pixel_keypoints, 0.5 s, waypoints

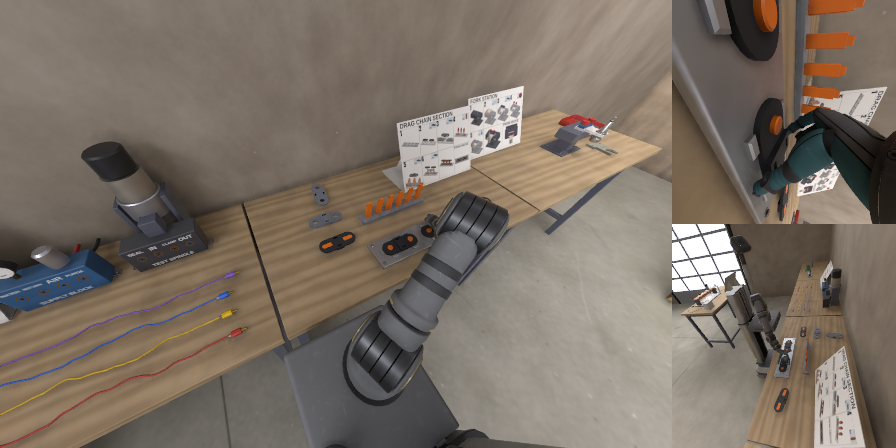R 397 9 876, 62 25 74, -44 -68 59, 51, tips 12 -5 105, 13 80 105, 5 38 56. Base. Head -26 49. Camera 686, 0 -66 -75

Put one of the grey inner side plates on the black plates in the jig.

R591472452603496468594479458t500502500i500501500m500499505 E501500
